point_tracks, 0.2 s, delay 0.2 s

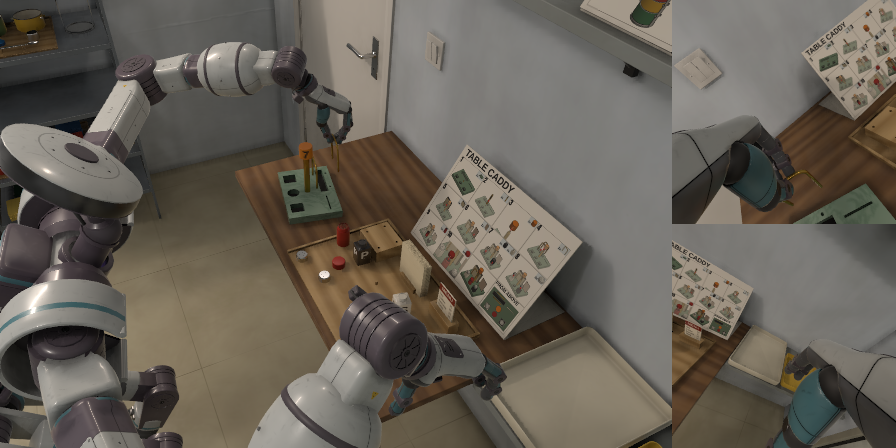R 163 264 878, 0 74 67, 96 -19 21, 119, tips 21 -13 152, 30 130 154, 6 130 155. L -4 -253 1646, 1 74 67, -97 16 -17, 2, tips 21 -46 153, 33 -68 154, 9 -68 154. Camera 1122, 0 -74 -67
0: (450.5, 347.2, 0.798)
1: (397.9, 404.7, 0.864)
2: (480.6, 382.2, 0.893)
3: (0.021, -0.013, 0.152)
4: (0.030, 0.130, 0.154)
5: (0.006, 0.130, 0.155)
10: (333.4, 99.0, 1.566)
11: (330.0, 136.3, 1.644)
12: (337.3, 135.3, 1.648)
13: (0.021, -0.046, 0.153)
14: (0.033, -0.068, 0.154)
15: (0.009, -0.068, 0.154)

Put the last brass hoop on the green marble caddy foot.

0: (450.6, 347.3, 0.798)
1: (397.9, 404.8, 0.864)
2: (480.7, 382.4, 0.893)
10: (326.5, 105.4, 1.616)
11: (323.9, 141.2, 1.695)
12: (330.4, 140.4, 1.698)
13: (0.022, -0.053, 0.151)
14: (0.032, -0.064, 0.153)
15: (0.008, -0.064, 0.152)
